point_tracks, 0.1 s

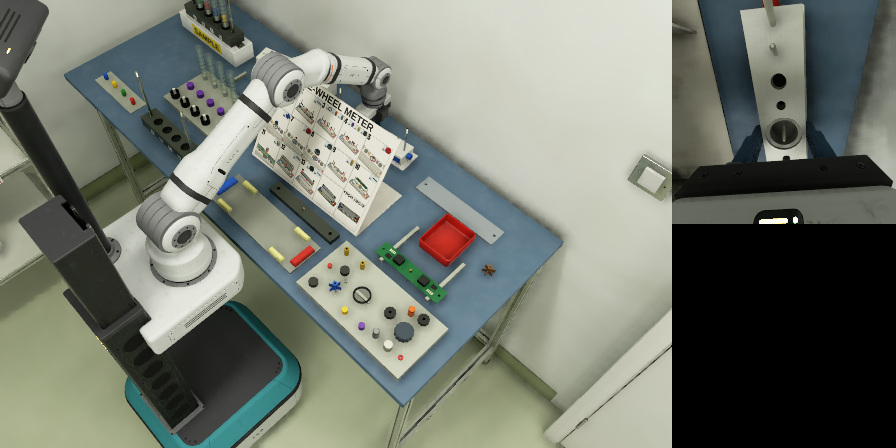R 105 -278 1803, 0 56 83, 65 -63 43, 58. Base. Camera 1356, 0 -56 -83
0: (372.3, 100.2, 1.704)
1: (362.0, 137.1, 1.787)
2: (378.4, 122.4, 1.820)
base: (0.000, 0.000, 0.000)

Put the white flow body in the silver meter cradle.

0: (372.8, 89.7, 1.672)
1: (363.7, 126.6, 1.757)
2: (377.9, 114.0, 1.785)
